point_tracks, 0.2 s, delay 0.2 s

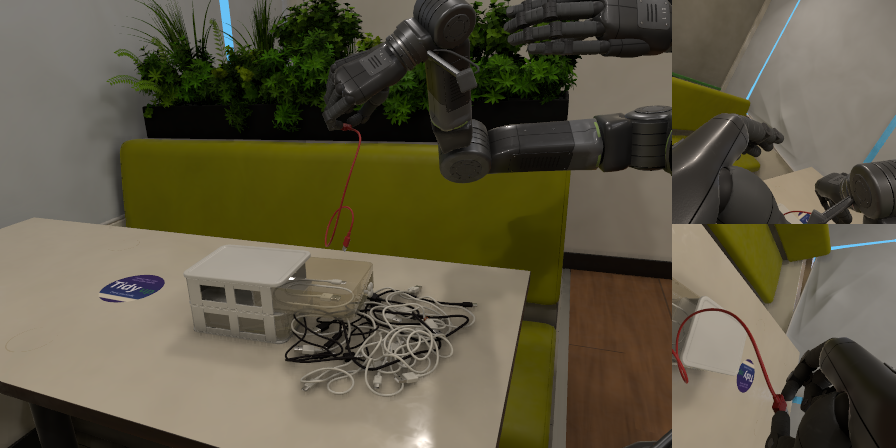R 8 -154 825, -39 55 74, -77 25 -59, 4, tips 18 32 107, 18 59 108, 6 45 66, -10 42 59, -21 41 53. L 249 -237 640, -72 5 69, 69 5 72, 96, tips 15 12 123, 21 -106 124, 4 -106 125, -13 -107 122, -28 -104 102. Camera 429, -6 -94 -32
0: (373.3, 68.1, 0.736)
1: (345.5, 125.2, 0.832)
2: (334.0, 127.4, 0.818)
3: (0.018, 0.032, 0.107)
4: (0.018, 0.059, 0.108)
5: (0.006, 0.045, 0.066)
6: (-0.010, 0.042, 0.059)
7: (-0.021, 0.041, 0.053)
10: (647.5, -3.2, 0.558)
11: (554.8, 44.7, 0.682)
12: (516.2, 15.0, 0.599)
13: (0.015, 0.012, 0.123)
14: (0.021, -0.106, 0.124)
15: (0.004, -0.106, 0.125)
16: (-0.013, -0.107, 0.122)
17: (-0.028, -0.104, 0.102)

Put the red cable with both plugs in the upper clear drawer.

0: (371.4, 71.9, 0.695)
1: (342.9, 131.3, 0.791)
2: (332.4, 133.1, 0.780)
3: (0.018, 0.035, 0.105)
4: (0.019, 0.054, 0.106)
7: (-0.022, 0.041, 0.053)
10: (647.7, -3.1, 0.558)
11: (554.9, 44.6, 0.682)
12: (516.4, 15.0, 0.598)
